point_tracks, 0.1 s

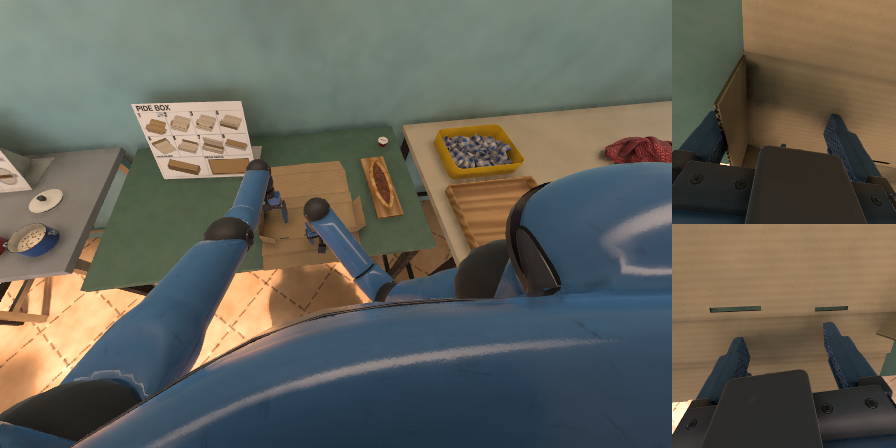R -47 49 846, 4 39 92, 96 -27 8, 80. L -253 -16 898, 1 72 69, 99 -9 8, 94. Base. Camera 800, 0 -48 -88
0: (319.4, 223.5, 0.736)
1: (309.8, 239.5, 0.842)
2: (335.3, 232.2, 0.850)
10: (265.0, 194.9, 0.815)
11: (286.1, 217.9, 0.902)
12: (257.4, 220.4, 0.894)
base: (0.000, 0.000, 0.000)

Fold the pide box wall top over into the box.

0: (316.2, 227.3, 0.726)
1: (309.4, 242.8, 0.834)
2: (332.0, 232.7, 0.842)
10: (266.9, 198.0, 0.826)
11: (286.6, 220.9, 0.915)
12: (257.8, 223.0, 0.901)
